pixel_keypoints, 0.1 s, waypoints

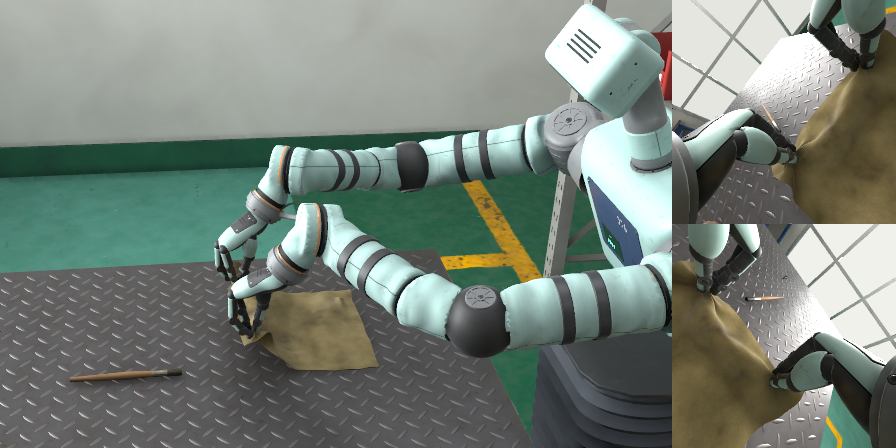R -163 90 1612, -4 88 48, -91 16 -37, 0, tips 12 32 106, 16 43 106, 4 42 106. L -130 157 1490, -4 88 48, 100 0 8, 0, tips 12 -33 106, 16 -44 106, 2 -41 105. Camera 913, 3 -88 -47

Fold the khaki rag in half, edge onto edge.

R428465497424562495413563495t502517494i500488496m500494497 L443532497439636494426633494t502482494i500512496m501504498
